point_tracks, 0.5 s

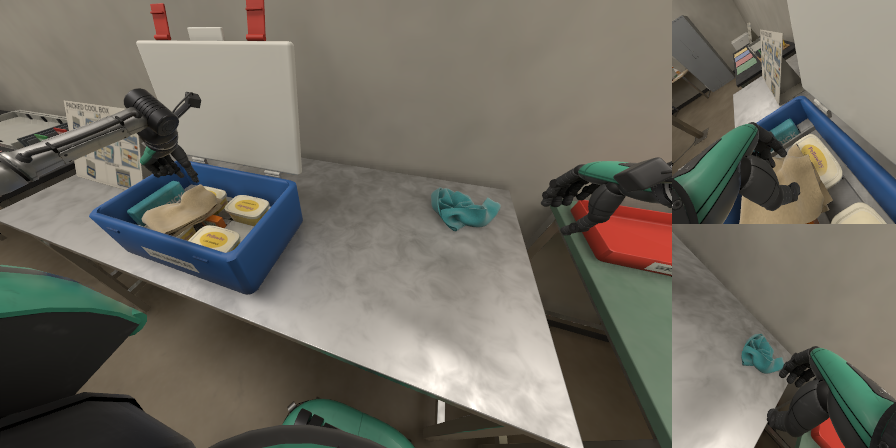R 399 -18 398, 5 57 82, 8 -82 57, 47, tips 15 16 124, 21 78 125, 4 77 125, -12 78 122, -28 80 109. L -408 -132 612, 11 58 81, 91 27 -31, 25, tips 15 -19 125, 15 -75 125, 6 -44 74, -10 -40 66, -21 -39 59. Base. Head 20 40. Camera 1332, -3 -71 -71
0: (628.4, 158.3, 0.300)
1: (569.0, 228.5, 0.380)
2: (550.5, 198.7, 0.417)
3: (0.015, 0.016, 0.124)
4: (0.021, 0.078, 0.125)
5: (0.004, 0.077, 0.125)
6: (-0.012, 0.078, 0.122)
7: (-0.028, 0.080, 0.109)
10: (152.0, 135.3, 0.515)
11: (191.5, 176.4, 0.605)
12: (179.8, 173.1, 0.619)
13: (0.015, -0.019, 0.125)
14: (0.015, -0.075, 0.125)
15: (0.006, -0.044, 0.074)
16: (-0.010, -0.040, 0.066)
17: (-0.021, -0.039, 0.059)
base: (0.000, 0.000, 0.000)
head: (0.351, 0.697)

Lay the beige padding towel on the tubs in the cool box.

3: (0.015, 0.015, 0.125)
6: (-0.013, 0.078, 0.122)
10: (151.5, 134.1, 0.510)
11: (192.1, 176.3, 0.597)
12: (178.8, 172.4, 0.614)
13: (0.015, -0.012, 0.126)
14: (0.016, -0.084, 0.127)
15: (0.006, -0.045, 0.083)
16: (-0.010, -0.039, 0.070)
17: (-0.021, -0.038, 0.060)
